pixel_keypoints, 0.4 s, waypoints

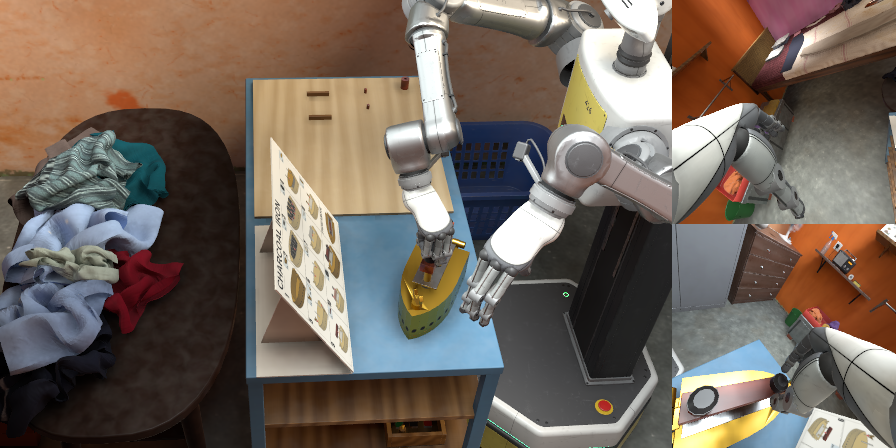R 190 55 1749, -3 70 71, 45 64 -62, 22, tips 14 24 134, 16 78 135, 7 47 80, -11 44 71. L 238 93 1302, -3 71 71, 72 -48 51, 104, tips 9 10 133, 25 -112 135, 7 -113 135, -11 -113 131. Base. Camera 1446, 3 -71 -71

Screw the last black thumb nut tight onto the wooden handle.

R601475500585535496602545504t500500500i500500500m500500500r500500500 L672507500 B500500500
